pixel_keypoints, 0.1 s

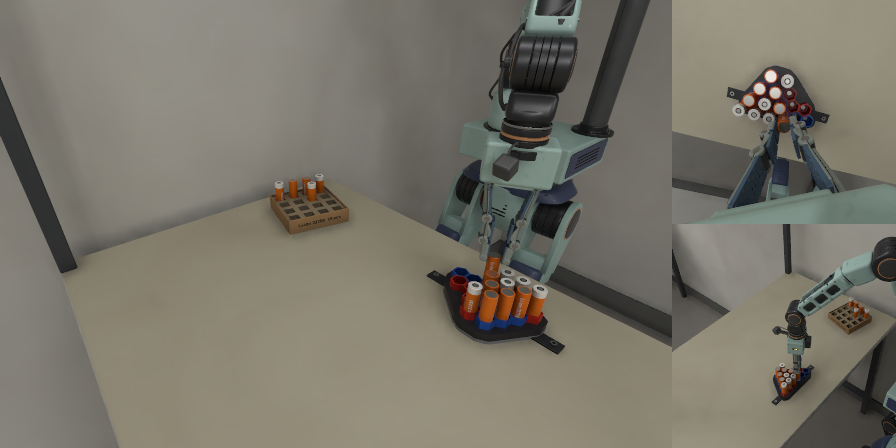R 261 40 635, 0 87 49, -94 -17 30, 20. Base. Camera 462, 0 -87 -50

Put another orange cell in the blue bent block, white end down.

R674439505667541506647537502
